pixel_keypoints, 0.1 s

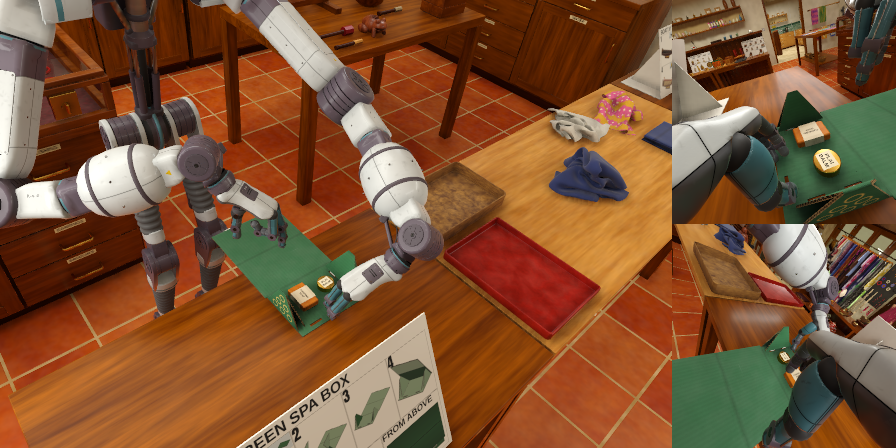R -184 32 1199, -5 75 66, 97 18 -13, 64, tips 21 -1 153, 21 113 155, 8 54 93. L 16 185 1193, -34 55 76, 72 -37 59, 44, tips 21 -26 153, 30 -90 155, 5 -90 154. Base. Camera 968, 9 -73 -68

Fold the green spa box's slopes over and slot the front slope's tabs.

R418449534409500534434512527t500511500i500492500m500500500 L523582505515605507494626504t498500500i500500500m499494502 B500500500
